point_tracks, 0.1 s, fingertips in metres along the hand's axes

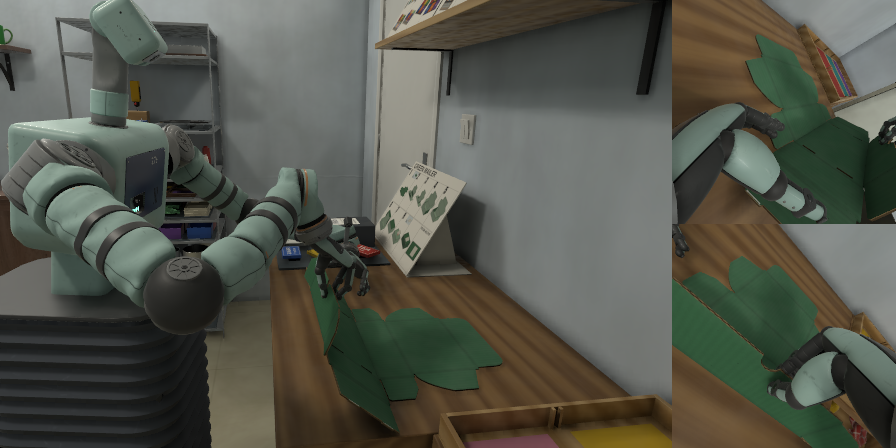R -13 127 836, -23 94 24, 97 20 13, 0, tips 12 34 103, 16 42 105, 4 44 105. L 23 127 1096, -45 23 -86, -78 -57 26, 81, tips 13 11 103, 18 -88 105, 3 -89 105. Camera 1276, 2 -96 -27
0: (343.1, 231.0, 0.807)
1: (322.4, 291.5, 0.834)
2: (333.0, 293.5, 0.837)
3 thumb: (0.012, 0.034, 0.103)
4 index: (0.016, 0.042, 0.105)
5 middle: (0.004, 0.044, 0.105)
10: (364.6, 261.2, 1.199)
11: (328.5, 263.7, 1.109)
12: (361.4, 288.9, 1.083)
13 thumb: (0.013, 0.011, 0.103)
14 index: (0.018, -0.088, 0.105)
15 middle: (0.003, -0.089, 0.105)

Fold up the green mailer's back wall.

0: (327.7, 235.4, 0.805)
1: (313.3, 297.2, 0.835)
2: (324.3, 298.3, 0.837)
3 thumb: (0.016, 0.052, 0.095)
4 index: (0.016, 0.029, 0.099)
5 middle: (0.004, 0.038, 0.102)
10: (364.4, 261.1, 1.199)
11: (328.3, 263.6, 1.108)
12: (361.2, 288.8, 1.082)
13 thumb: (0.013, 0.010, 0.103)
14 index: (0.018, -0.090, 0.104)
